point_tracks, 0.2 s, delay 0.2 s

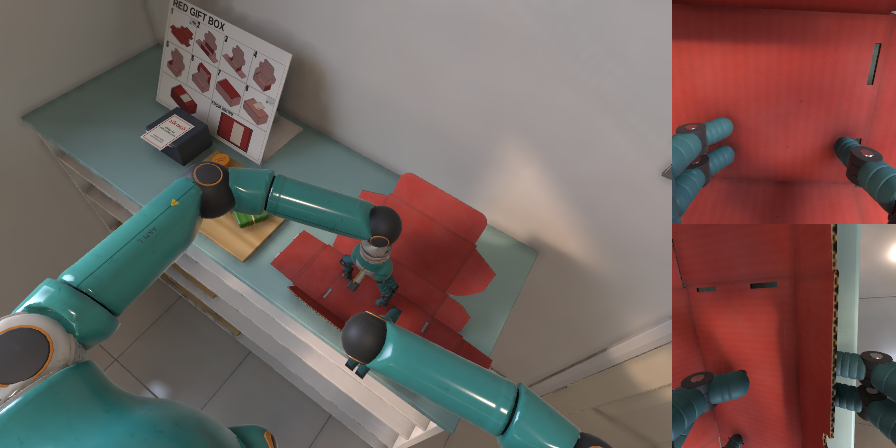R 84 232 791, 17 29 94, -59 79 -14, 48, tips 0 -32 129, 12 33 131, -12 33 131. L 66 139 889, -6 57 82, -79 -52 31, 75, tips 0 47 145, 12 -46 146, -12 -46 146. Base. Camera 1645, 7 -56 -82
0: (372.1, 338.0, 0.678)
1: (387.1, 325.0, 0.796)
2: (367.4, 353.3, 0.786)
3: (0.000, -0.032, 0.129)
4: (0.012, 0.033, 0.131)
5: (-0.012, 0.033, 0.131)
10: (371.7, 257.9, 0.791)
11: (347.3, 272.8, 0.904)
12: (382.0, 297.1, 0.874)
13: (0.000, 0.047, 0.145)
14: (0.012, -0.046, 0.146)
15: (-0.012, -0.046, 0.146)
base: (0.000, 0.000, 0.000)

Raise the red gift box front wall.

0: (386.8, 316.7, 0.693)
1: (398.6, 308.2, 0.810)
2: (381.0, 333.4, 0.802)
4: (0.012, 0.028, 0.129)
5: (-0.012, 0.028, 0.129)
10: (370.6, 260.6, 0.804)
11: (345.9, 274.7, 0.916)
12: (380.7, 299.9, 0.886)
13: (0.000, 0.047, 0.146)
14: (0.012, -0.047, 0.146)
15: (-0.012, -0.048, 0.147)
